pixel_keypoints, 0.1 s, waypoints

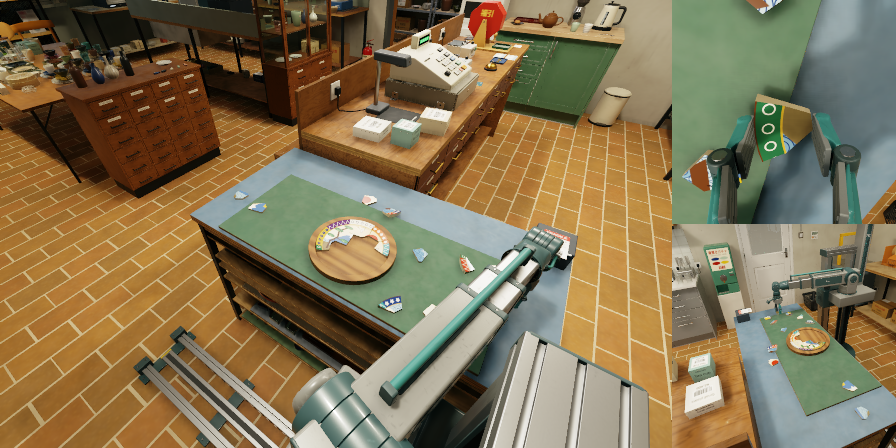R 485 218 887, 0 73 68, 96 19 -21, 46. Base. Camera 1601, 0 -74 -68

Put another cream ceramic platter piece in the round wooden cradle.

R675558483648594483670602486 B500500500
